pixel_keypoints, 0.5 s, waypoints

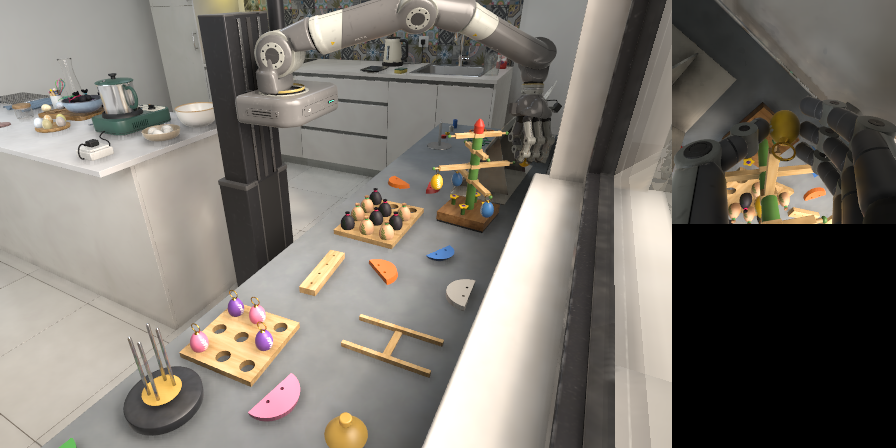R 572 -210 1284, 0 96 27, 19 27 -95, 32, tips 0 -28 175, 30 25 177, 0 27 178, -30 25 177. Base. Camera 1451, -3 -88 -48

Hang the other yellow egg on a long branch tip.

R690350509679408505687411516t500501500i500501500m500496499r500501500 B500500500
